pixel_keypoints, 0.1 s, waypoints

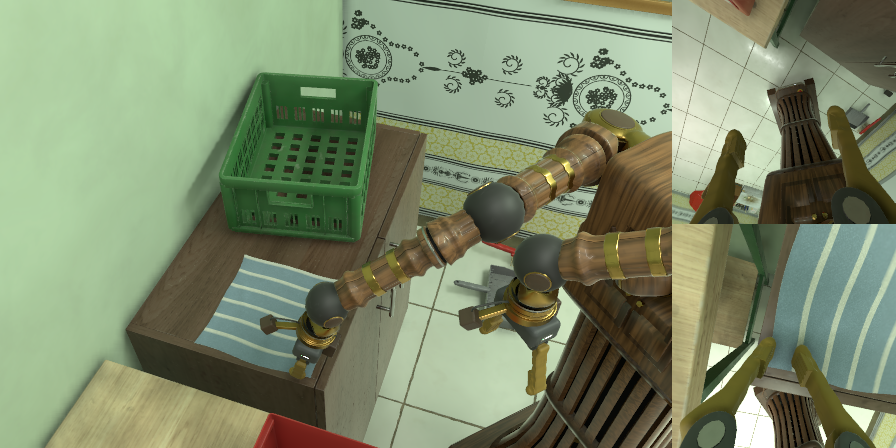R -64 258 1181, -24 61 75, 32 -68 66, 22. L 261 194 940, 2 70 72, -43 -64 63, 100. Camera 1048, -1 -69 -72

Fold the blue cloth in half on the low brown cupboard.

R479660503461723501470691504 L689621501
